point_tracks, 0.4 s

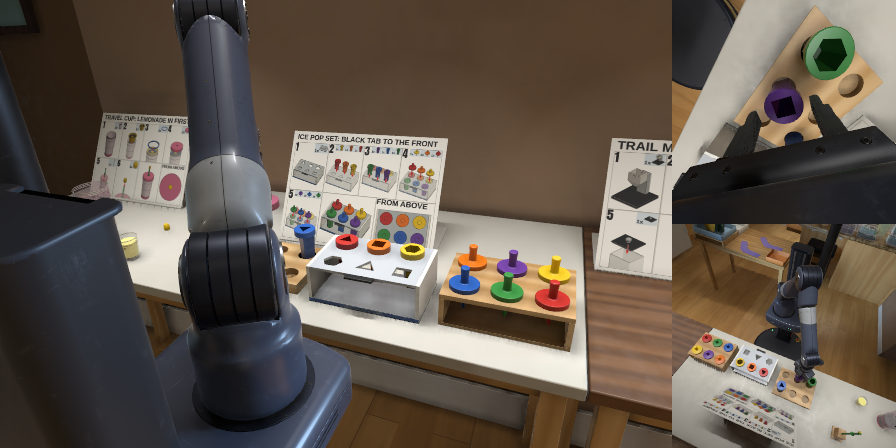R -183 23 1088, 6 90 43, -51 -34 79, 66. Base. Camera 596, -6 -90 -43
0: (247.5, 184.0, 1.036)
1: (262.3, 240.0, 1.055)
2: (248.0, 226.4, 1.122)
base: (0.000, 0.000, 0.000)

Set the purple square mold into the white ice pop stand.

0: (248.6, 191.1, 1.043)
1: (263.3, 246.5, 1.062)
2: (249.0, 232.6, 1.129)
